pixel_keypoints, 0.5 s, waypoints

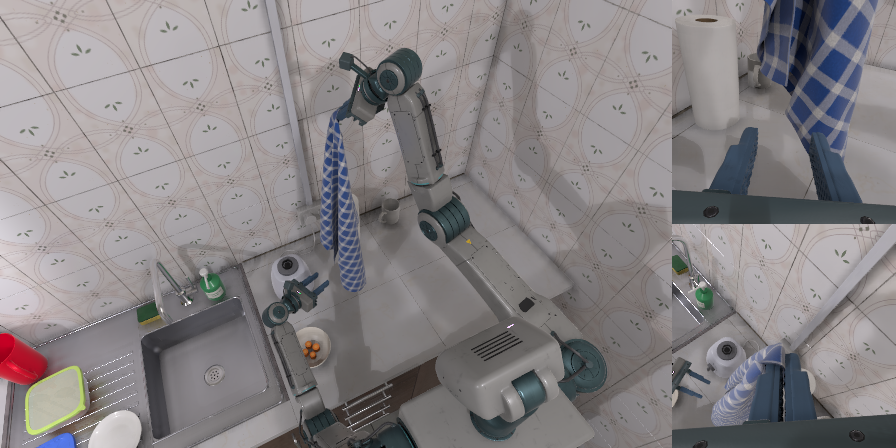R 13 -263 927, -53 15 84, 24 -92 31, 2. L -54 195 1352, 66 -44 61, 75 48 -46, 40. Camera 2236, -8 -63 -77

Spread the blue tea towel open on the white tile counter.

R537305501504341500504331495 L459611500
